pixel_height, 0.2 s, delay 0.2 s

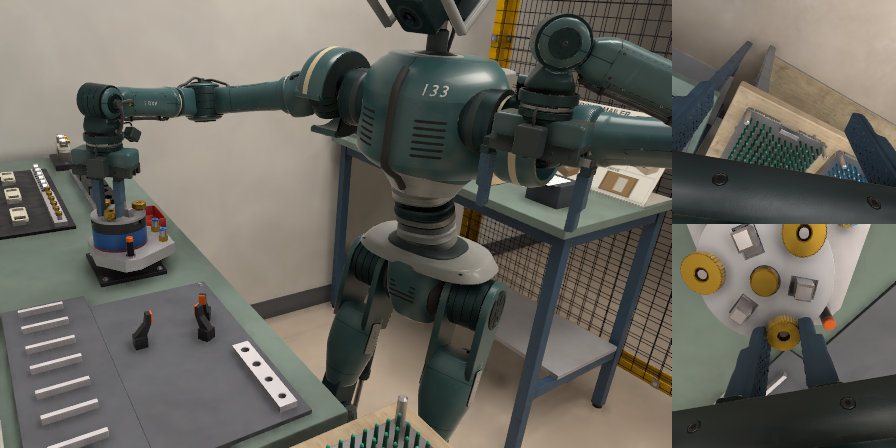R -413 400 987, 0 100 0, 100 0 -6, 25. L 264 234 667, 0 100 0, 77 0 -64, 110. Base. Camera 536, 2 38 93, 100 -6 0

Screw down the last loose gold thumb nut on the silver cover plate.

R110208136500488500514 L525207302 B500500500
